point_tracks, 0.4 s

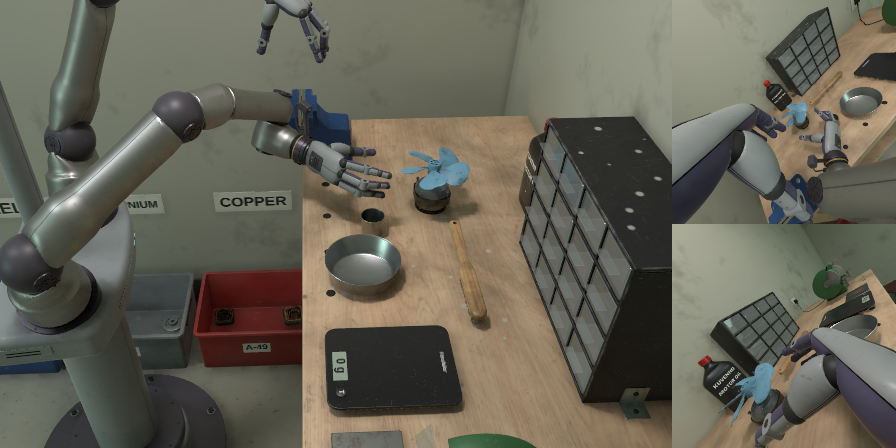R 88 -125 1393, 96 9 27, 18 55 -82, 106, tips 16 -12 136, 28 115 137, 5 116 138, -18 116 134. L -93 -355 1332, 1 78 63, -97 -14 18, 106, tips 17 12 136, 28 -115 137, 6 -116 138, -18 -116 134. Camera 896, 0 -77 -63
0: (322.3, 158.4, 1.360)
1: (369.4, 151.5, 1.445)
2: (383.2, 179.3, 1.342)
3: (0.016, -0.012, 0.136)
4: (0.028, 0.115, 0.137)
5: (0.005, 0.116, 0.138)
6: (-0.018, 0.116, 0.134)
10: (286.8, -8.2, 1.257)
11: (260.9, 47.5, 1.344)
12: (319.6, 53.0, 1.321)
13: (0.017, 0.012, 0.136)
14: (0.028, -0.115, 0.137)
15: (0.006, -0.116, 0.138)
16: (-0.018, -0.116, 0.134)

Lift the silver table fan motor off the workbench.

0: (330.2, 159.4, 1.391)
1: (377.3, 153.1, 1.472)
2: (389.3, 180.7, 1.369)
10: (290.5, -10.6, 1.256)
11: (264.4, 45.2, 1.344)
12: (323.1, 50.9, 1.320)
